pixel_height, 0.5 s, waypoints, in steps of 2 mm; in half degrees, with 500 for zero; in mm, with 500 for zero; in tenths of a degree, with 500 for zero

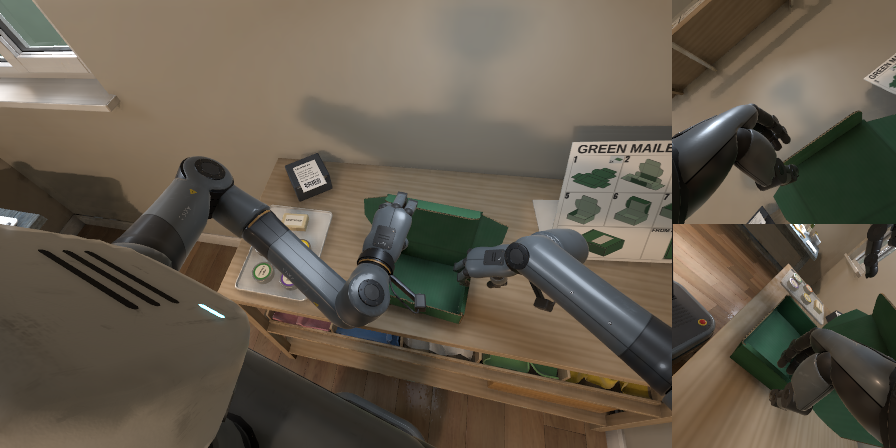R 215 767 337, 10 99 10, -94 6 34, 34, tips 17 22 123, 26 72 125, 6 72 124, -13 41 67. L 53 594 405, 24 70 67, -26 71 -66, 34, tips 17 -22 123, 26 -72 124, 6 -72 124, -13 -40 67. Base. Camera 1649, -12 82 56, 99 15 0

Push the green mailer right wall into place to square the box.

R477284433500501500501t500500500i500501500m500500500r500500499 L404219528t500500500i500499500m500500500r500500499
